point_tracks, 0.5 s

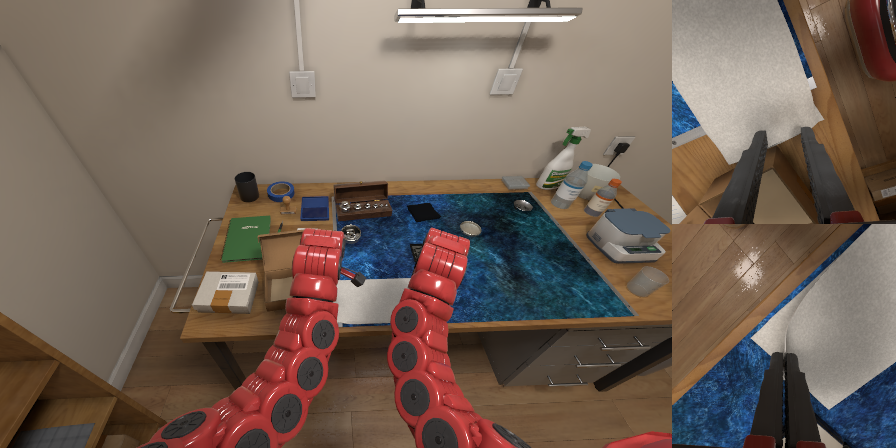R 231 218 806, -1 69 72, -70 -52 49, 2. L -22 210 799, 0 69 72, -29 69 -66, 33. Camera 1506, 0 -73 -69
0: (429.0, 277.7, 0.719)
1: (422.0, 304.4, 0.800)
2: (415.3, 299.2, 0.811)
10: (326.0, 275.2, 0.713)
11: (323.9, 308.3, 0.782)
12: (329.8, 291.5, 0.817)

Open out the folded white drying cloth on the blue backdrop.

0: (429.0, 277.7, 0.719)
1: (421.9, 304.3, 0.801)
2: (415.4, 299.2, 0.811)
10: (323.0, 288.2, 0.729)
11: (323.0, 322.4, 0.791)
12: (325.6, 303.7, 0.832)
